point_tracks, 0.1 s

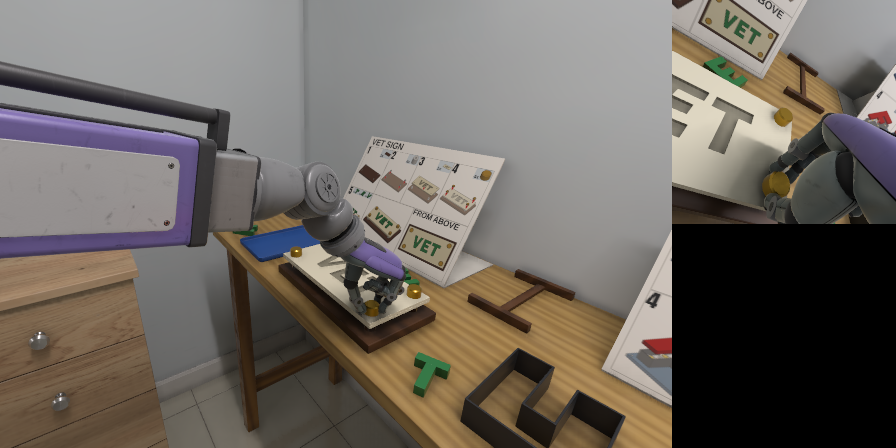R 58 130 566, -4 93 37, 95 -8 30, 17, tips 14 31 122, 25 63 123, 6 62 123, -8 28 65, -16 31 56. Base. Camera 391, 2 -93 -36
0: (376.6, 235.4, 0.522)
1: (360.3, 304.7, 0.561)
2: (381.1, 301.2, 0.572)
3: (0.014, 0.031, 0.122)
4: (0.025, 0.063, 0.123)
5: (0.006, 0.062, 0.123)
6: (-0.008, 0.028, 0.065)
7: (-0.016, 0.031, 0.056)
base: (0.000, 0.000, 0.000)

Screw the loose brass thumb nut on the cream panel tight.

0: (375.8, 234.8, 0.524)
1: (364.0, 301.5, 0.569)
2: (377.6, 303.5, 0.565)
3: (0.017, 0.049, 0.116)
4: (0.022, 0.052, 0.121)
5: (0.006, 0.054, 0.120)
6: (-0.008, 0.028, 0.063)
7: (-0.016, 0.031, 0.057)
